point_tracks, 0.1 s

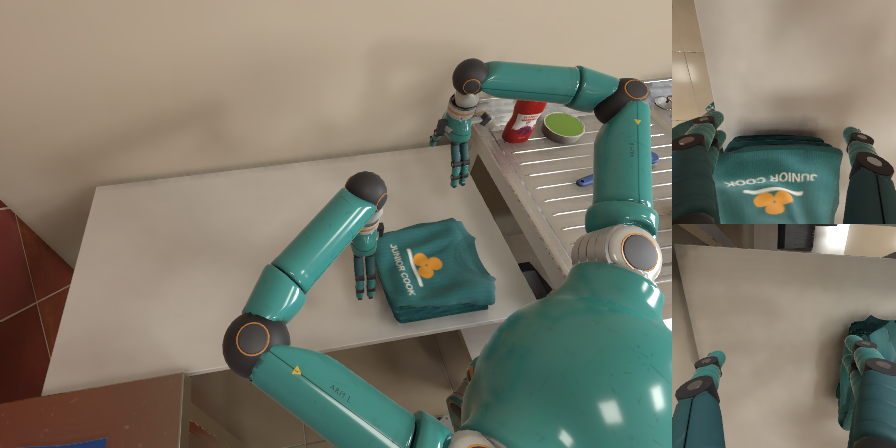R 278 -161 987, 0 60 80, 28 77 -58, 126, tips 0 -75 146, 12 74 146, -12 74 146. L 50 86 851, 0 60 80, -14 -79 59, 126, tips 0 75 145, 12 -73 147, -12 -74 147. Base. Camera 842, 0 -60 -80
0: (455.8, 121.3, 0.892)
1: (432.0, 141.1, 1.030)
2: (457.3, 179.7, 0.945)
3: (0.000, -0.075, 0.146)
4: (0.012, 0.074, 0.146)
5: (-0.012, 0.074, 0.146)
10: (361.0, 230.3, 0.755)
11: (352.4, 235.0, 0.894)
12: (364.1, 292.1, 0.808)
13: (0.000, 0.075, 0.145)
14: (0.012, -0.073, 0.147)
15: (-0.012, -0.074, 0.147)
base: (0.000, 0.000, 0.000)

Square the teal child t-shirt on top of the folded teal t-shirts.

0: (455.7, 121.3, 0.892)
1: (432.0, 141.1, 1.030)
2: (457.3, 179.8, 0.945)
10: (361.2, 230.8, 0.756)
11: (352.4, 235.4, 0.895)
12: (364.2, 292.4, 0.809)
14: (0.012, -0.074, 0.147)
